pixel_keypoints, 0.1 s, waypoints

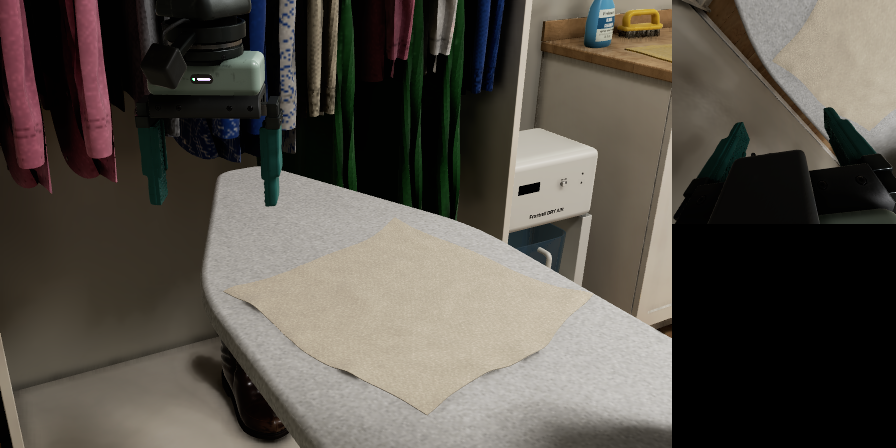R -112 -33 694, 0 92 40, 100 1 -2, 94. Camera 1272, 0 -92 -40

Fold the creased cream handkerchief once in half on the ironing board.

R376268521327450532442463508
